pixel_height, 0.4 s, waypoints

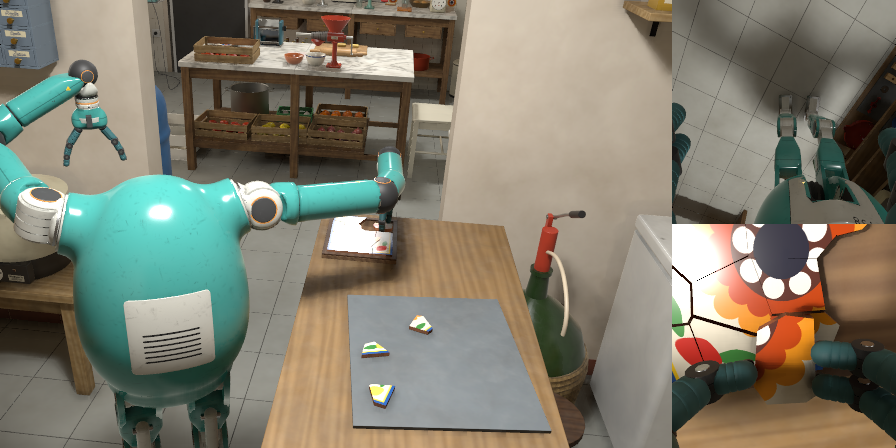R 192 933 1792, 0 100 -1, 20 1 98, 32, tips 0 -25 130, 12 24 130, -12 25 130. L -642 679 1655, 0 100 0, 95 0 33, 126, tips 0 75 145, 12 -74 147, -12 -74 147. Base. Camera 993, 2 46 89, 100 -4 0

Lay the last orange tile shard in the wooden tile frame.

R372222045501462500485t500508496i500495498m500494498 L094157314500500500500
